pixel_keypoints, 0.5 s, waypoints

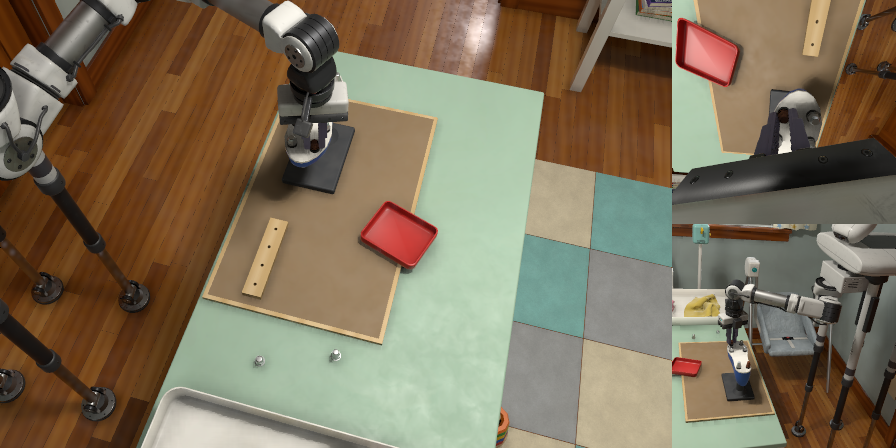R -38 -146 1099, -1 51 86, -100 6 -4, 15. Camera 1051, 0 -51 -86

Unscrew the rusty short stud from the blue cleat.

R476304499490380494465367504
